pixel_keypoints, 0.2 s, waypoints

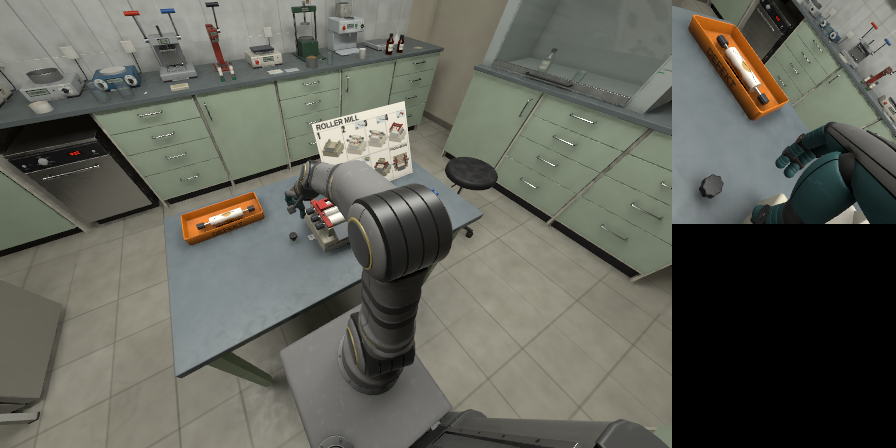R -121 -40 699, 1 65 76, -66 -57 49, 40, tips 13 13 104, 17 66 105, 4 65 105. Base. Head -29 50. Camera 642, 0 -65 -76

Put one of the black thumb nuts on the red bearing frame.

R449460552461509544448492546t500499500i500500500m500500500 B500500500 E500500
